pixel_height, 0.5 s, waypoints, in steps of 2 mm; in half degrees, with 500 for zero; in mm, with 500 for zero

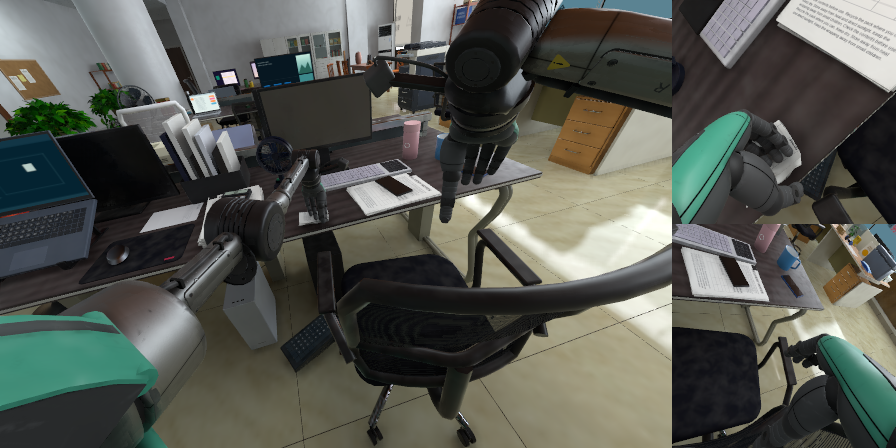R 158 197 312, 0 100 0, 51 0 86, 96, tips 15 -12 123, 21 106 124, 4 106 125, -13 107 122, -28 104 102. L -96 446 637, 3 94 -35, 6 -35 -93, 32, tips 15 -19 124, 21 -66 125, 4 -66 125, -13 -67 122, -28 -74 109. Camera 1220, -7 60 80, 99 12 0

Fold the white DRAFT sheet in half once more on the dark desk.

R452193512 L315208406522502499503t499503500i500500500m500500500r500500500l500500500
